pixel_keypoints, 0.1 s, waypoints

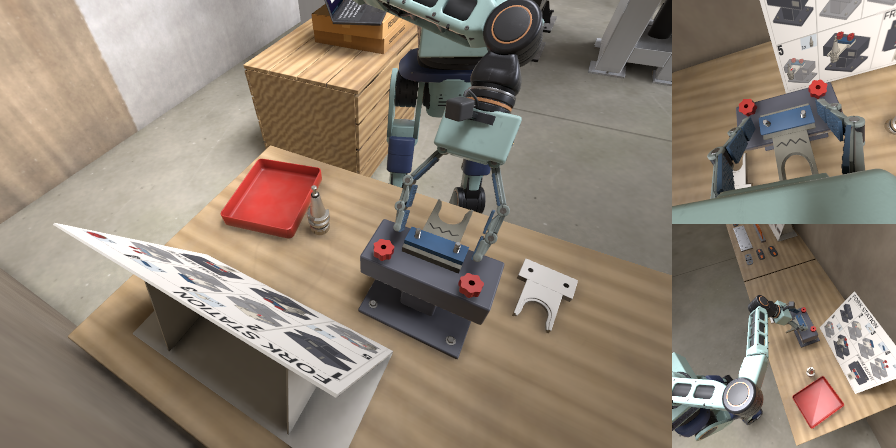R 151 18 512, -28 93 22, -86 -35 37, 106. Camera 579, -7 -65 -76

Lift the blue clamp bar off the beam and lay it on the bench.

R629401502644542505561497502
